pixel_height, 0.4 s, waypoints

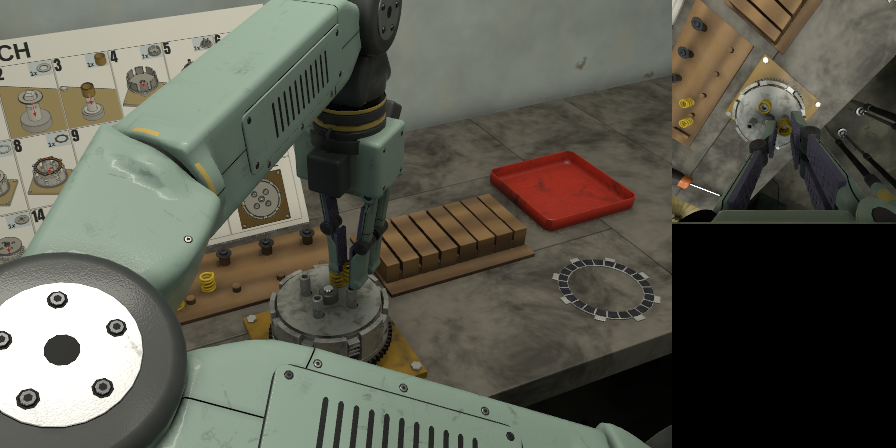R 4 406 527, 0 100 1, 87 0 -49, 17. Base. Camera 538, -1 57 82, 100 3 0

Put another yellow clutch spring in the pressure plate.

R350262128500500500498 B500500500
